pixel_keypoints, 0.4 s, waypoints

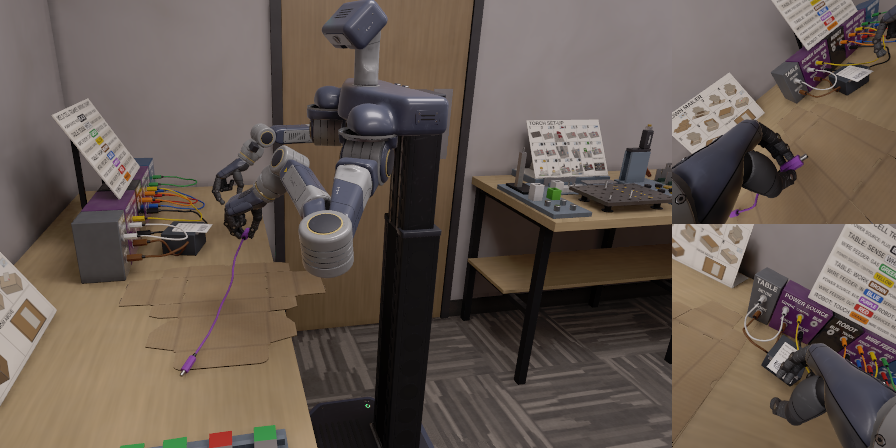R -345 -77 1610, 1 99 14, -99 3 -13, 29, tips 15 25 125, 24 69 125, 6 69 126, -10 40 66, -21 40 59. L -227 21 1231, -7 85 53, 99 14 -9, 10, tips 15 -31 124, 23 -56 125, 6 -56 126, -11 -43 56, -22 -42 51. Base. Camera 667, 2 -94 -35

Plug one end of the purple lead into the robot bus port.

R392408500402463501384463500t500500500i500500500m500500500r500500499l500500499 L404429580407490577399490572t502478492i498510496m500510496r500500500l500500500 B500500500
